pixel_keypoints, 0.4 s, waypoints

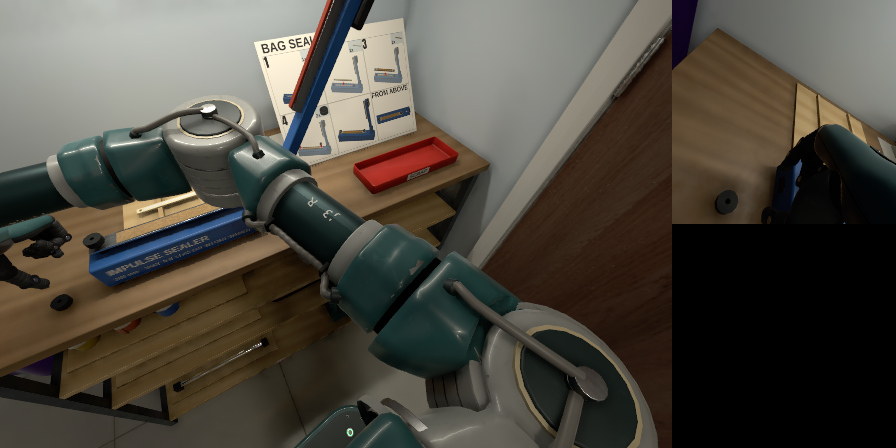R -463 68 439, -1 64 77, -26 -74 62, 26, tips 16 18 124, 15 76 126, 6 43 74, -10 41 65, -21 39 59. Base. Camera 472, 0 -64 -76

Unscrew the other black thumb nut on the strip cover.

R164407482223518480245481490t500500500i500500500m500500500r500499500l500500501 B500500500
